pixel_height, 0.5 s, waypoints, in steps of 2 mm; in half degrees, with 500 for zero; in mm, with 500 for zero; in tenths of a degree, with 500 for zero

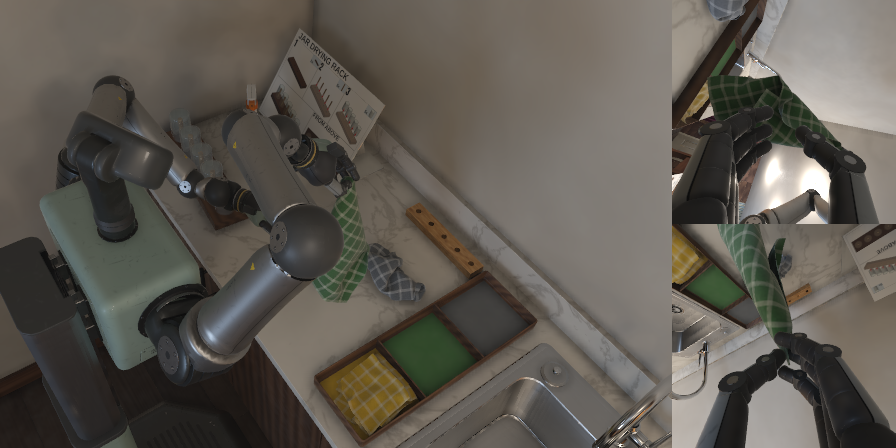R 90 955 921, 56 76 33, -23 -24 94, 0, tips 0 -7 145, 23 -1 145, 0 11 150, -23 -1 145. L 5 1204 1016, 88 -11 -46, 15 -85 50, 26, tips 0 22 145, 23 -21 147, 0 -21 147, -23 -21 147. Base. Camera 2320, 6 76 64, 100 -8 0

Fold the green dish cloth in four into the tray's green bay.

R344179683t500508496i500500500m500488495r500500500 L299221558500500500501t500500500i500501500m500500500r500501500 B500500500
